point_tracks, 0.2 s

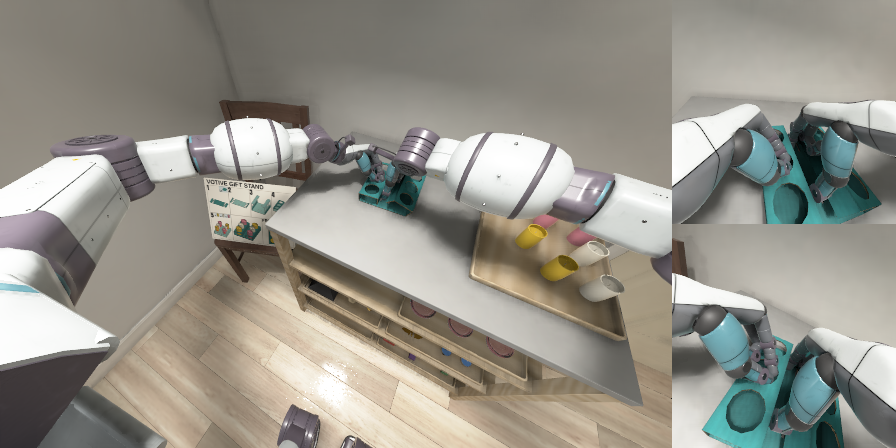R 180 -130 753, -15 55 82, 44 -71 55, 51, tips 20 9 153, 21 107 154, 9 54 92. L 146 -152 754, 60 69 40, -45 70 -55, 0, tips 21 -51 152, 25 -66 154, 9 -54 91. Base. Head 22 52. Camera 1376, 0 -62 -79
0: (403.0, 156.0, 0.654)
1: (385.2, 191.0, 0.733)
2: (391.8, 178.0, 0.773)
3: (0.020, 0.009, 0.153)
4: (0.021, 0.107, 0.154)
5: (0.009, 0.054, 0.092)
10: (358.6, 148.4, 0.706)
11: (377.4, 179.7, 0.748)
12: (379.4, 176.2, 0.759)
13: (0.021, -0.051, 0.152)
14: (0.025, -0.066, 0.154)
15: (0.009, -0.054, 0.091)
base: (0.000, 0.000, 0.000)
head: (0.385, 0.909)

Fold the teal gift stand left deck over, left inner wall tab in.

0: (402.3, 157.8, 0.662)
1: (384.7, 192.2, 0.741)
2: (391.3, 179.4, 0.780)
3: (0.022, 0.009, 0.153)
4: (0.022, 0.107, 0.155)
10: (359.2, 150.4, 0.711)
11: (377.8, 181.4, 0.754)
12: (379.8, 177.9, 0.765)
13: (0.021, -0.047, 0.153)
14: (0.024, -0.070, 0.155)
head: (0.383, 0.907)
